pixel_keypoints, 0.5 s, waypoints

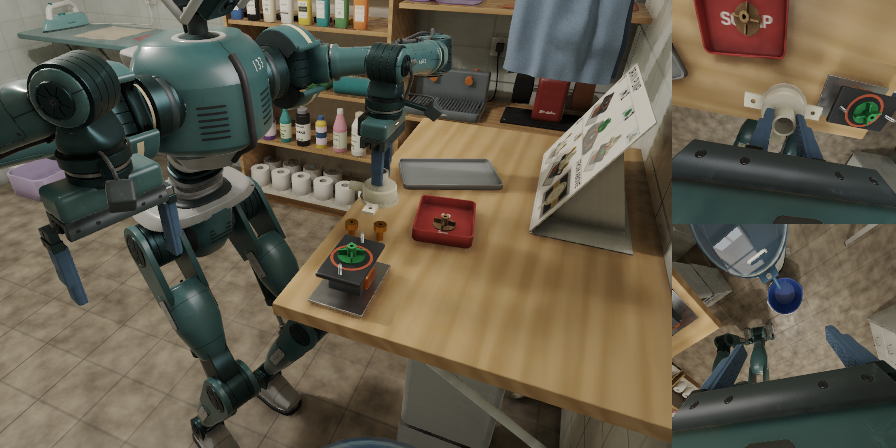R -242 50 562, 0 84 54, -65 41 -64, 110. L 85 -93 914, 0 84 54, -42 49 -76, 29. Base. Camera 560, 0 -84 -54

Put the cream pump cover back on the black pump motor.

R266426501 L522363349515473361525457358 B500500500
